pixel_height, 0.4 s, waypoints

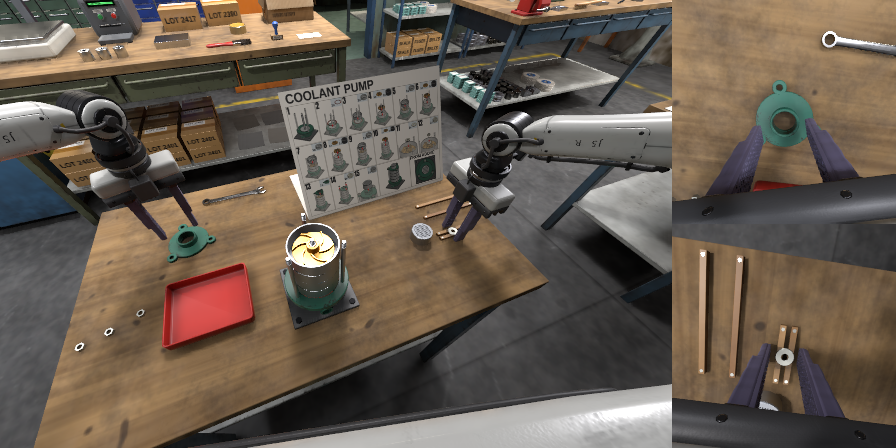R 291 495 392, 0 100 0, 34 0 -94, 35. L -358 447 363, 0 100 0, 81 0 59, 56. Base. Head -7 50. Camera 510, 0 77 64, 100 0 0

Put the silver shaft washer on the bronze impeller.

R453228014500500500495 L176225063500500500500 B500500500
